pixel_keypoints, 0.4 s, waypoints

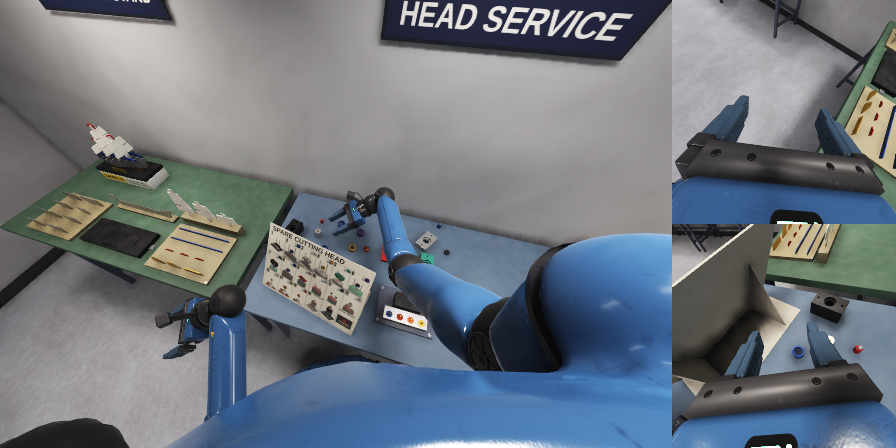R -8 7 889, -82 46 34, -20 -79 58, 62. L -423 287 590, -80 50 35, -24 -78 58, 94. Base. Camera 1705, 0 -60 -80

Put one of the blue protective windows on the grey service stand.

R523479501 L366637502343628501335697501 B501434585
